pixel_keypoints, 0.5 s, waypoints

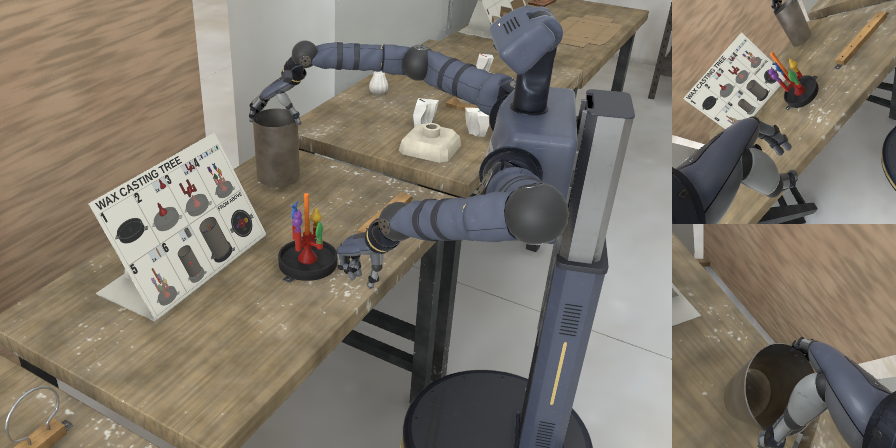R -171 -294 2125, 8 85 51, -96 -8 28, 96, tips 15 -20 119, 21 119 115, 4 118 119, -13 114 117, -28 109 99. L 56 111 1550, -1 84 54, 66 41 -63, 30, tips 15 -24 124, 24 -69 126, 6 -70 125, -10 -41 66, -21 -39 60. Base. Camera 1887, 0 -84 -54

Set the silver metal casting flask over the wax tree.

R435285498460345498421343498t499537506i498484506m501482504r502493502l500502498 L528506499535587498517569501t500500500l500500500 B500500500
